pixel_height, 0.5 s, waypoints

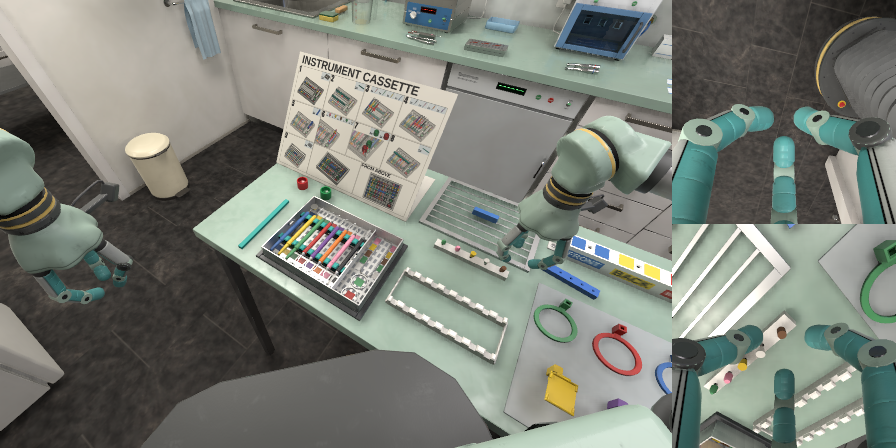R 361 491 354, 0 100 0, -30 0 -95, 38, tips 0 -27 147, 23 14 147, -23 14 147. L -362 423 250, 0 100 0, 99 0 15, 20, tips 0 18 146, 16 -9 147, -15 -9 147. Base. Head -11 49. Camera 567, 0 75 66, 100 0 0

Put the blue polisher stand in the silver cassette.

R575265055500546500502t500499500i500500500m499500500 L104280144500500500501t500501501i499500500m500500500 B500500500
